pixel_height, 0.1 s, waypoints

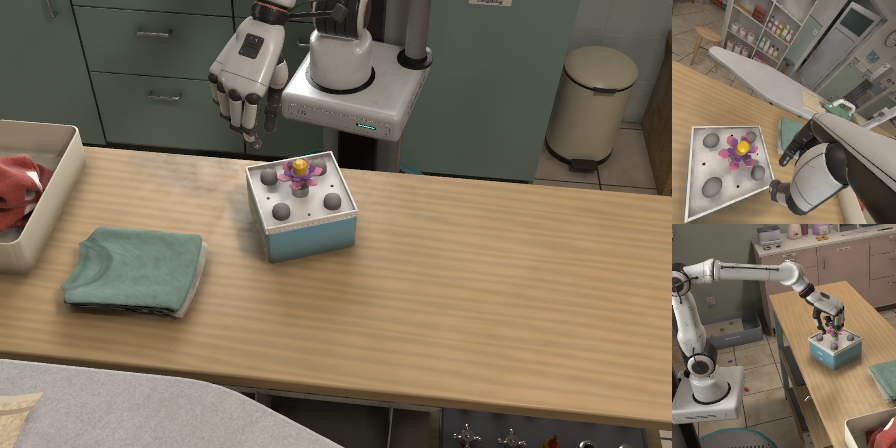R -121 903 1107, 0 100 1, -46 1 -89, 14, tips 22 40 175, 22 89 177, 9 62 103, -14 57 92, -30 56 83. Camera 1087, 1 72 70, 100 -1 0

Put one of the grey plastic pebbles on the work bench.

R268139177499501500508t499495501i499507502m500501502r500500501l500500502
